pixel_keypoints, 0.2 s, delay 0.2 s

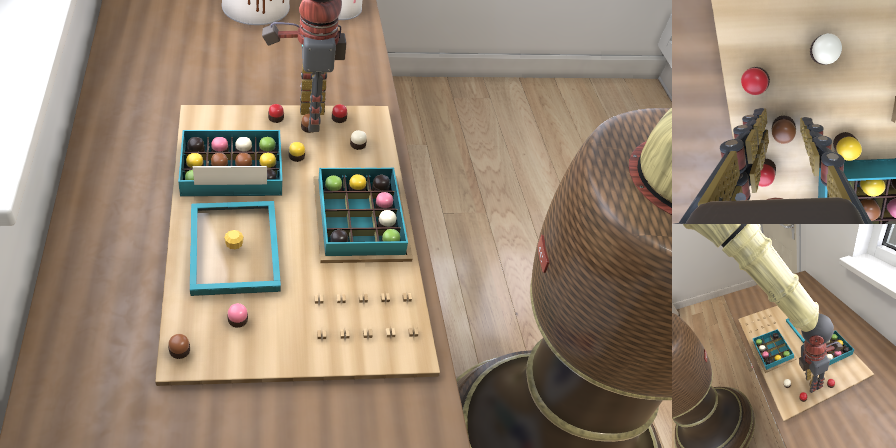R -41 -204 1394, -7 68 73, 8 74 -67, 38. Base. Camera 1722, 7 -67 -74

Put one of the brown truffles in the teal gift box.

R480253500476322497477345503 B500500500
